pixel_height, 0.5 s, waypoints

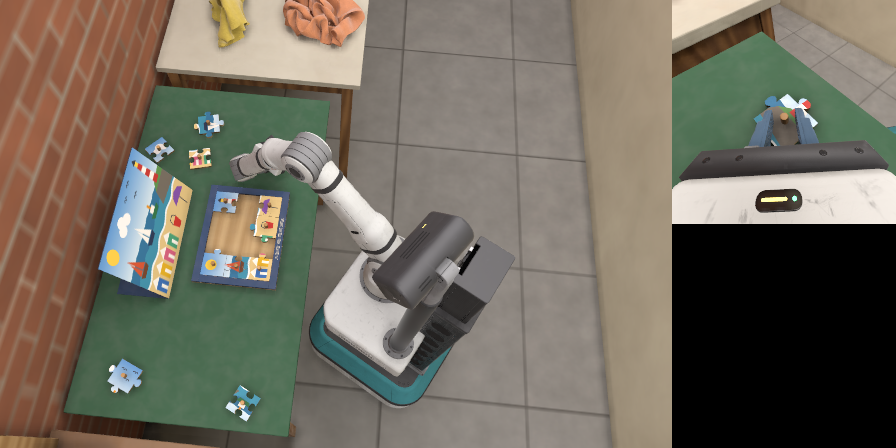R -137 1531 904, 52 61 60, 75 0 -66, 30. Base. Camera 1560, 1 92 39, 100 -1 0

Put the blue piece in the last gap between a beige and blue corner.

R287152027500500500470 B500500500
